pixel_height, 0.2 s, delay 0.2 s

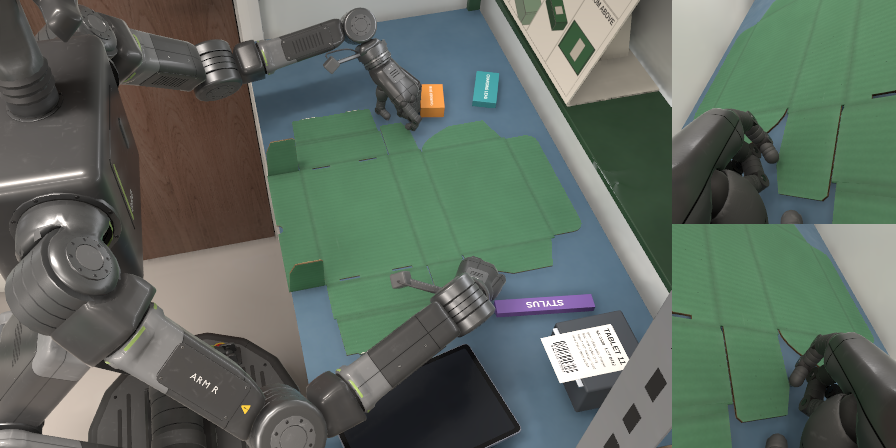R 180 1037 650, 4 99 11, 40 -12 91, 27, tips 16 18 106, 16 77 107, 6 44 74, -10 40 66, -22 39 59. L 89 1034 1086, 9 99 -8, -72 12 68, 28, tips 16 -17 107, 16 -76 108, 6 -44 74, -10 -40 66, -21 -39 59. Base. Camera 1036, -3 78 62, 100 4 0

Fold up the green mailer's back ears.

R464299000500500499501t501499500i500500500m500500500r500500500l500500500 L398126000500500500501t500500500i500500500m500500500r500500500l500500500 B500500500
